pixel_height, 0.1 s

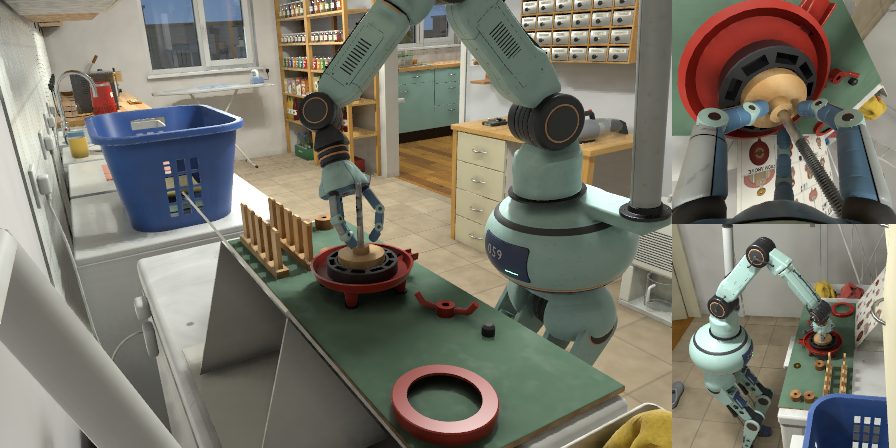R 23 362 900, 24 87 -43, 42 -49 -76, 37, tips 0 -28 146, 22 13 146, -22 12 146. Base. Camera 473, -2 34 94, 100 6 0

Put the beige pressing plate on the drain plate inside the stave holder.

R358238111500500500524t500488501i510506501m490506501 B500500500
